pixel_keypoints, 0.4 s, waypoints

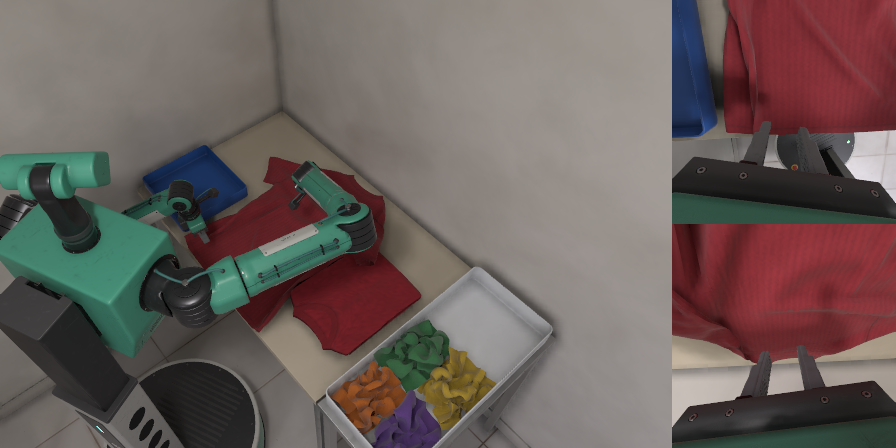R -31 -83 1829, 26 28 92, -79 -49 37, 34. L -428 34 1787, 12 56 82, 46 70 -55, 34. Base. Camera 1543, 0 -61 -79

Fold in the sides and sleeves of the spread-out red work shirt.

R479443500496467500483456500 L355482500370523500365505500 B528514605
